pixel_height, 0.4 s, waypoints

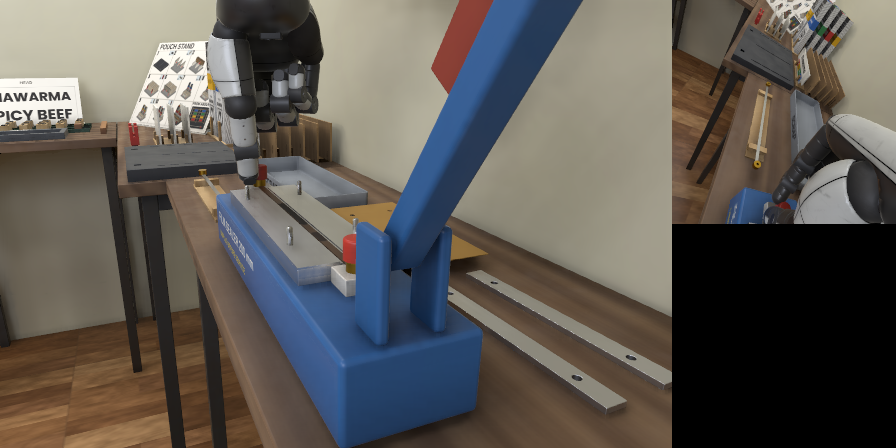R -94 107 553, 0 100 0, -7 0 100, 0, tips 24 52 176, 24 78 177, 9 64 89, -14 61 80, -31 60 72. Base. Camera 205, 0 31 95, 100 0 0

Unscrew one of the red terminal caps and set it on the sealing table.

R253162098500500500501t500497500i499503500m500500500r500500500l501500500 B500500500
